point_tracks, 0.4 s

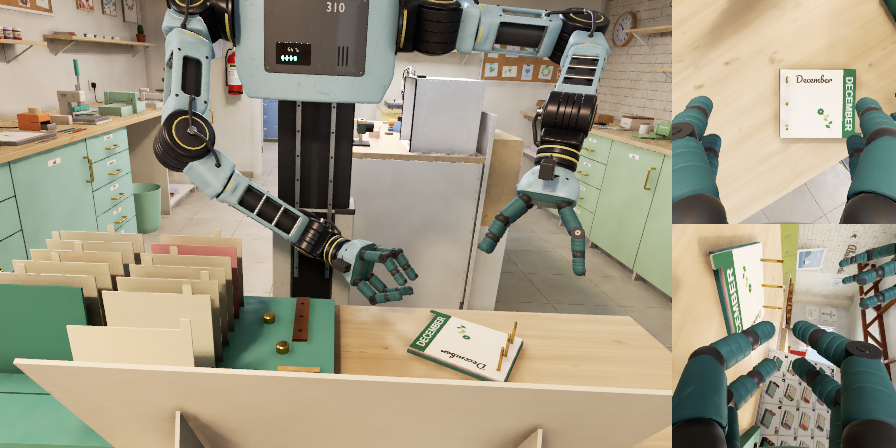R 117 107 807, 75 36 -56, 18 -92 -35, 13, tips 19 -14 131, 19 15 131, -19 15 131, -19 -14 131. L 295 46 691, -27 96 -4, -84 -21 50, 112, tips 18 66 131, 19 -66 131, -19 -66 131, -19 66 131. Base. Camera 441, 4 -94 -33
0: (349.4, 256.7, 0.874)
1: (399.5, 292.0, 0.813)
2: (403.8, 275.6, 0.801)
3: (0.019, -0.014, 0.131)
4: (0.019, 0.015, 0.131)
5: (-0.019, 0.015, 0.131)
6: (-0.019, -0.014, 0.131)
10: (550.8, 177.2, 0.696)
11: (486.9, 243.3, 0.724)
12: (579.2, 265.0, 0.659)
13: (0.018, 0.066, 0.131)
14: (0.019, -0.066, 0.131)
15: (-0.019, -0.066, 0.131)
16: (-0.019, 0.066, 0.131)
base: (0.000, 0.000, 0.000)

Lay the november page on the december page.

0: (334.3, 240.3, 0.847)
1: (387.3, 276.1, 0.796)
2: (393.1, 258.9, 0.787)
3: (0.019, -0.015, 0.131)
10: (550.7, 177.1, 0.696)
11: (486.8, 243.2, 0.724)
12: (579.1, 264.9, 0.659)
13: (0.018, 0.066, 0.132)
